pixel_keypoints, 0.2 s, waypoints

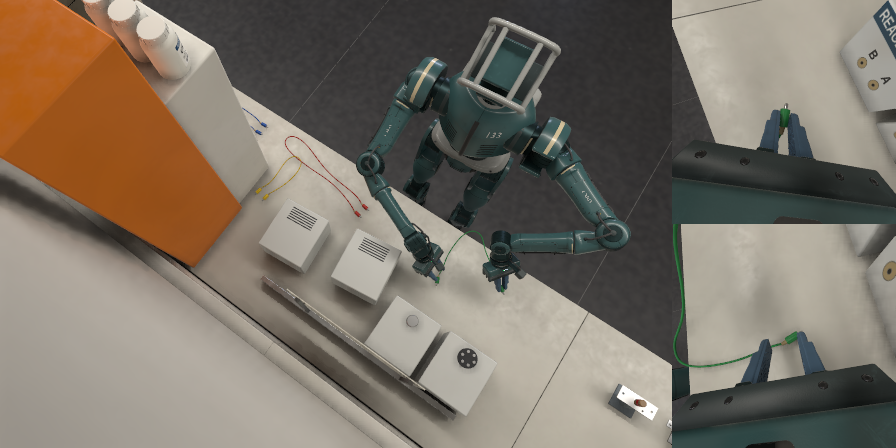R 365 175 1655, 50 55 67, -59 78 -21, 36. L 566 214 1576, 23 75 62, -94 34 -6, 13. Base. Camera 1711, -5 -29 -96

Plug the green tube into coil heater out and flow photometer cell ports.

R589548504605564504597583504 L663555500661593500665590500 B500500500
